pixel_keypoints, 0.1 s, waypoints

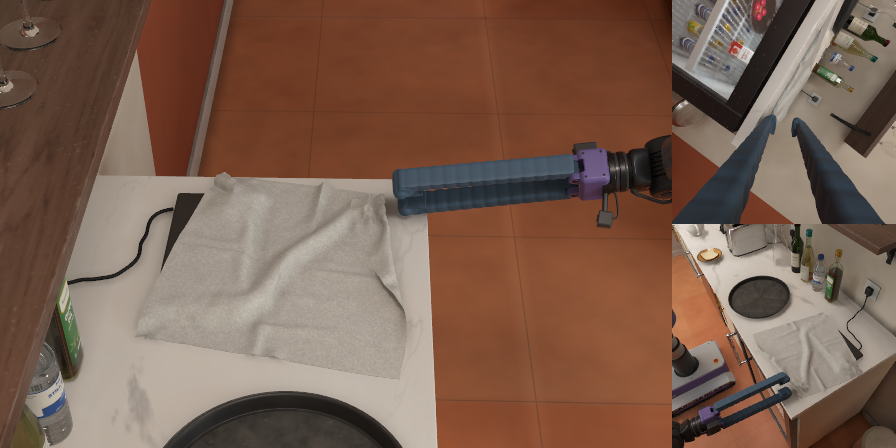R 119 -50 1752, -98 9 15, -17 -39 -91, 42. Camera 2085, -1 -75 -66

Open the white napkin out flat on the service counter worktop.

R648430493577455497570437495
